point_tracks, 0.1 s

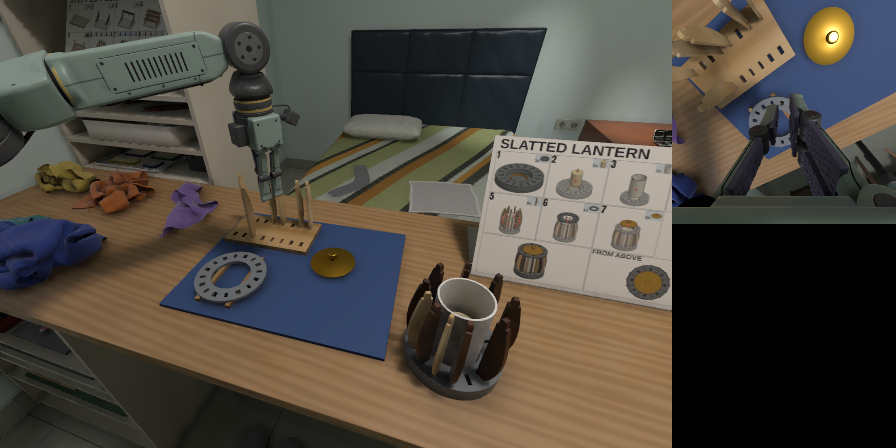R -136 -71 615, 3 83 56, 63 42 -65, 12. Base. Camera 1265, -2 -82 -57
0: (256.5, 127.3, 0.547)
1: (263.2, 184.7, 0.625)
2: (271.0, 190.1, 0.604)
base: (0.000, 0.000, 0.000)

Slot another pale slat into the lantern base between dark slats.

0: (240.2, 124.7, 0.588)
1: (245.5, 179.7, 0.662)
2: (257.4, 182.4, 0.650)
